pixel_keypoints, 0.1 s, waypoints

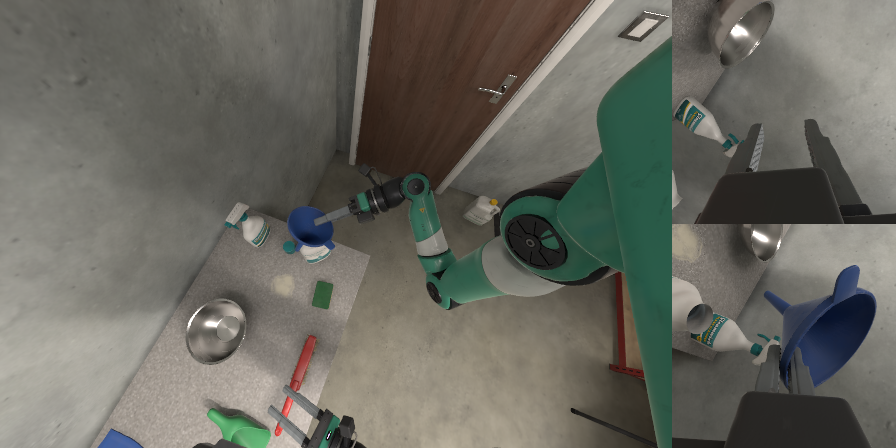R -40 -6 580, -89 33 30, -35 -11 -93, 7. L -129 415 525, -85 -40 33, -46 29 -84, 40. Base. Head -75 69. Camera 915, 0 -36 -93

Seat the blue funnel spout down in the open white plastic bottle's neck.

R537463500494480505491480518 L487822493434791489450752491 B500500500 E501500
